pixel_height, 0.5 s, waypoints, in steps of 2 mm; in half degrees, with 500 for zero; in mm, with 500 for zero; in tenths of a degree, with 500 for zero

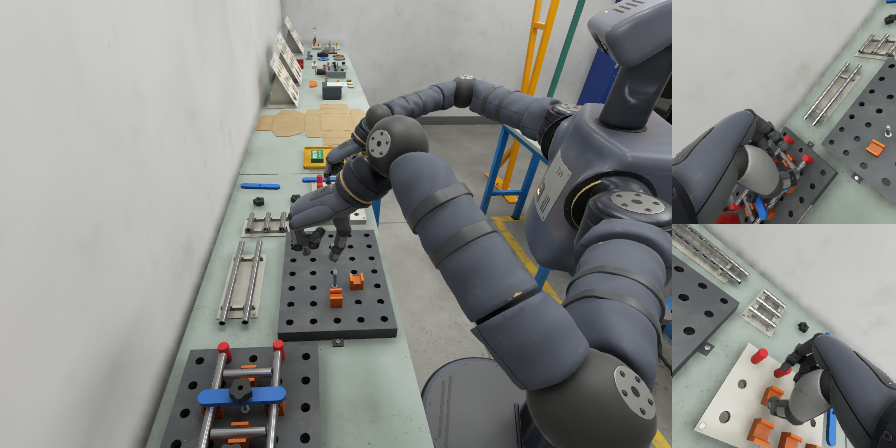R 17 534 985, 0 100 0, -100 0 -4, 23, tips 15 20 124, 15 74 125, 7 43 74, -10 40 66, -21 39 59. L -21 369 458, 0 100 0, 95 0 -30, 17, tips 15 -25 125, 15 -69 125, 7 -43 75, -10 -40 66, -22 -39 60. Base. Camera 1504, 1 57 82, 100 -1 0

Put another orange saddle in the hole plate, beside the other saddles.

R337190465500500500499t500500500m500500500r500500500l500500499 L319250568500500500499t500500500i500500500m500500500r500500501l500500500
